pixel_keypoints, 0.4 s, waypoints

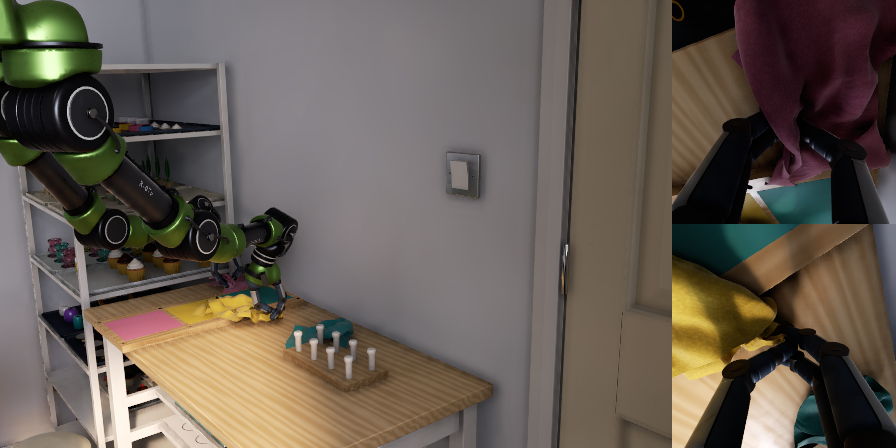R -158 229 1700, 23 91 35, 95 -29 14, 0, tips 0 6 140, 12 8 149, -12 -7 142. L -329 176 1987, 3 98 21, 97 -8 24, 0, tips 0 13 143, 12 2 144, -12 2 144. Base. Camera 1383, -3 -98 -21

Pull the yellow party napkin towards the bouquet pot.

R426571498435634498443631497t500520485i500467480m500485489 L387527501393585501387586501t500473484i500520487m500520487 B500500500
